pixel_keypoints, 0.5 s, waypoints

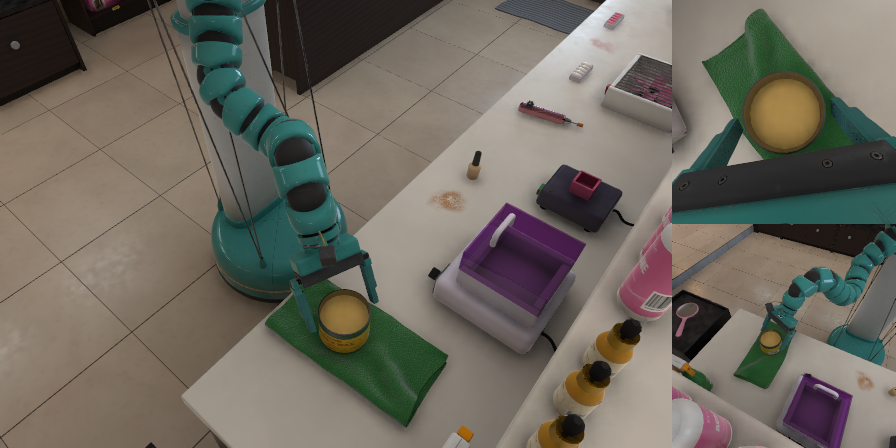R 11 147 866, 27 92 29, -89 36 -29, 110. Camera 1683, -1 -65 -76

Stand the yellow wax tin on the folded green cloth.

R473467472527544474457588473
